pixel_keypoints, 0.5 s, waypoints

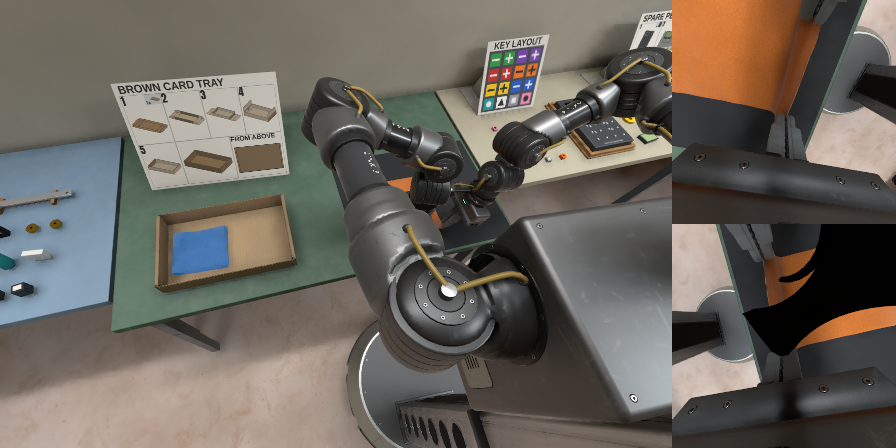R 313 -6 891, -30 49 81, -25 -87 43, 2. L 195 19 874, -5 47 88, 25 86 -44, 2. Base. Camera 1606, 4 -48 -88

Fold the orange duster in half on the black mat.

R632409493608460487604447493 L575424494565470493564464490 B500500500
